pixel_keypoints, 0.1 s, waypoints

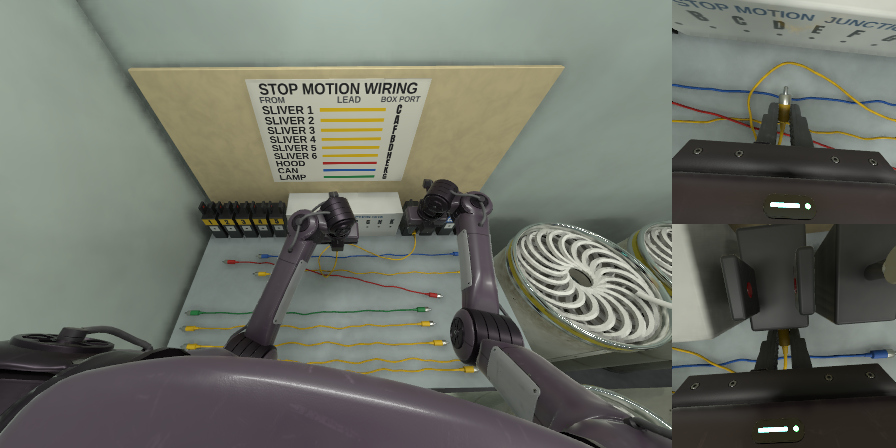R 263 20 755, -1 43 90, 100 0 1, 13. L 3 63 690, 0 39 92, 100 -2 1, 13. Base. Head 10 52. Camera 679, 0 -61 -79

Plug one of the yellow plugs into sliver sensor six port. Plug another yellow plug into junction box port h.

R590483498570508499583508498 L500509498503529498497529498 B499500499 E499500
